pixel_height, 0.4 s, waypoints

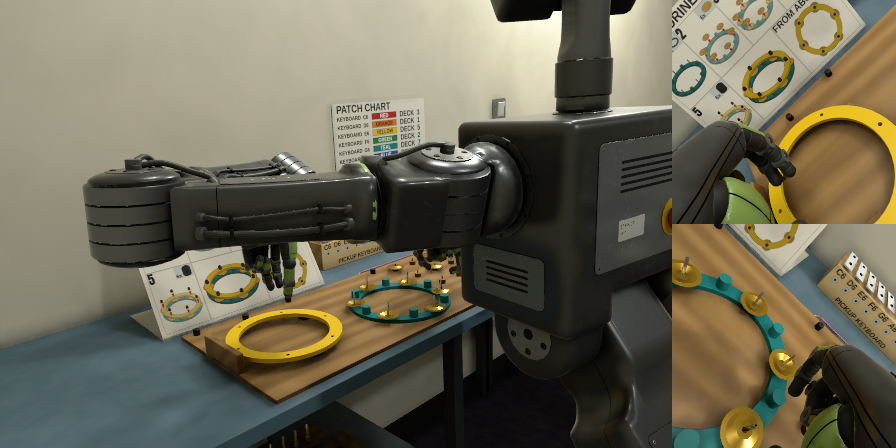R 206 382 1116, 0 100 0, -75 0 66, 29, tips 17 16 107, 17 77 108, 7 43 70, -10 41 62, -22 40 56. L -117 298 861, 0 100 0, 51 0 -86, 37, tips 15 -21 124, 24 -73 125, 7 -73 125, -10 -40 66, -21 -39 60. Base. Camera 439, -2 22 98, 100 7 0

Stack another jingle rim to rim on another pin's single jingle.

R435253057500510499499t499500500i499500500m500500505r500499504l501499504 L280285141500500500501t500500500i500500500m500500500r500500500l500500500 B500500500
